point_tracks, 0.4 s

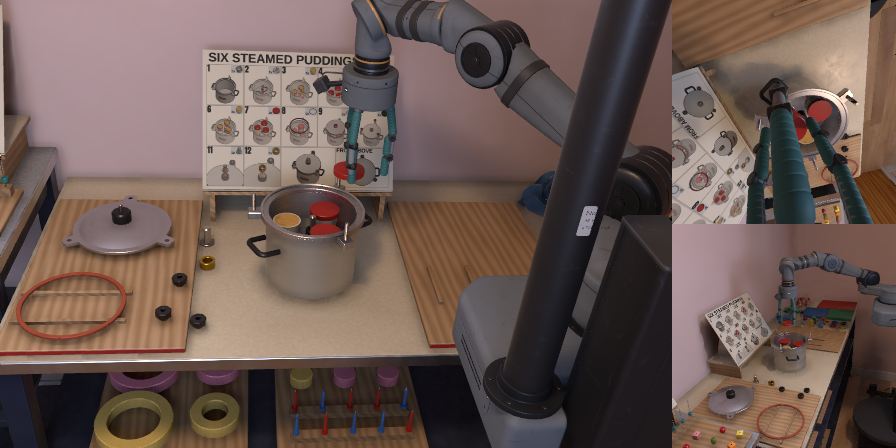R 50 -108 1360, -6 84 54, 52 49 -70, 70. Base. Camera 864, 7 -84 -54
0: (366.4, 109.3, 1.295)
1: (348.6, 157.0, 1.391)
2: (374.1, 177.2, 1.328)
base: (0.000, 0.000, 0.000)

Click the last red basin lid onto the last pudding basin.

0: (325.2, 114.1, 1.267)
1: (309.6, 162.7, 1.362)
2: (333.4, 182.9, 1.302)
